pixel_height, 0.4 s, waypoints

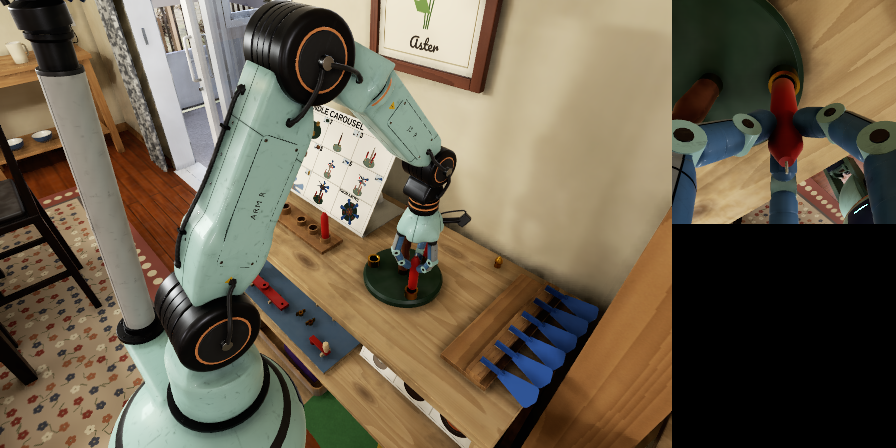R 162 610 630, 0 100 -1, -47 -1 -88, 14, tips 0 -14 145, 13 7 146, -14 8 146. Base. Camera 735, -1 62 79, 100 2 0

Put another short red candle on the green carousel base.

R414264117500500499503t500524484i469482474m530483476
